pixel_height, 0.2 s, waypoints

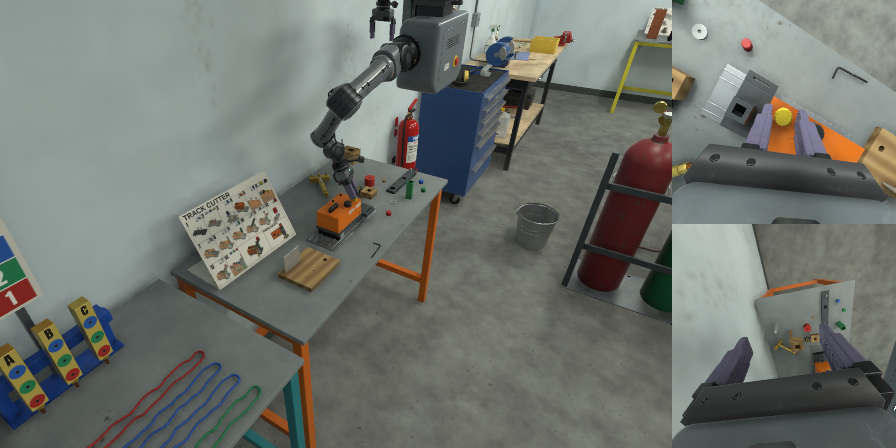R 216 437 2211, 0 100 0, 84 0 -55, 94. L 63 925 1559, 39 91 -9, -22 0 -97, 33. Base. Camera 1079, -1 57 82, 100 1 0

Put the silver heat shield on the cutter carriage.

R381036642 L353187178 B500500500
